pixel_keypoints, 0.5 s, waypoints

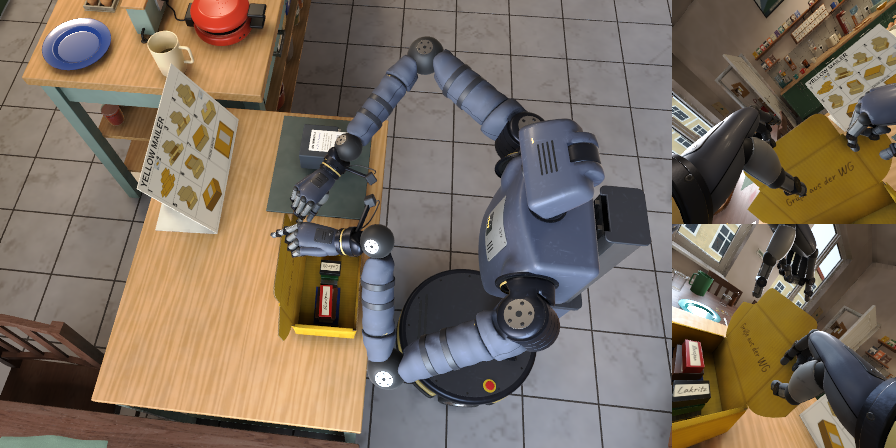R -82 -10 1385, -35 75 56, -55 33 -77, 16, tips 15 25 124, 15 69 125, 6 43 74, -10 40 66, -21 39 60. L -92 45 1247, -47 30 83, 86 34 37, 72, tips 15 12 123, 15 -106 124, 6 -44 75, -10 -40 66, -21 -39 60. Base. Camera 2304, -3 -43 -90

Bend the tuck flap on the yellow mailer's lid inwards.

R483439500473489502463497498t500500500i500500500m500500500r500500501l500500500 L486489542482520539449502542t500500500i500500500m500500500r500500500l500500500 B500500500
